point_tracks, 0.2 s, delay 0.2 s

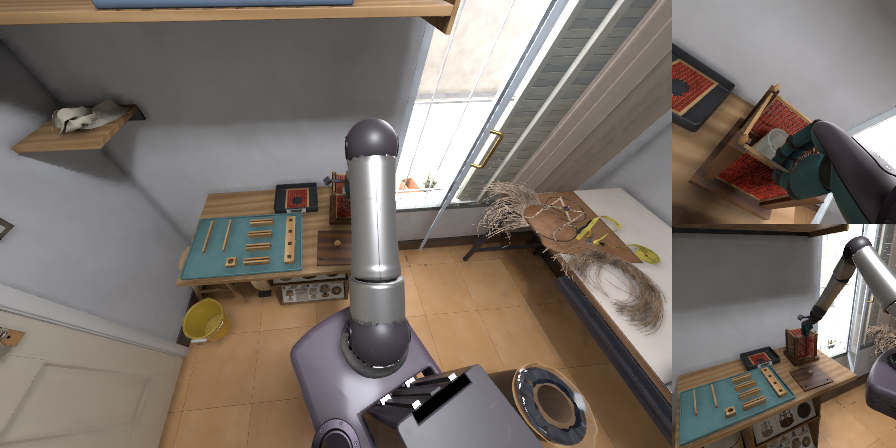R 59 -135 1009, 2 56 83, 2 -83 56, 1, tips 16 38 124, 24 54 125, 7 54 125, -10 43 56, -22 42 51. Camera 912, 0 -61 -79
0: (349.2, 173.1, 0.910)
1: (348.2, 194.8, 1.003)
2: (348.2, 191.3, 1.015)
3: (0.016, 0.038, 0.124)
4: (0.024, 0.054, 0.125)
5: (0.007, 0.054, 0.125)
6: (-0.010, 0.043, 0.056)
7: (-0.022, 0.042, 0.051)

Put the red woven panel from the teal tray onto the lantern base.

0: (349.2, 173.8, 0.912)
1: (348.3, 195.3, 1.006)
2: (348.2, 191.9, 1.017)
3: (0.018, 0.055, 0.117)
4: (0.022, 0.044, 0.122)
5: (0.005, 0.047, 0.121)
7: (-0.021, 0.041, 0.051)
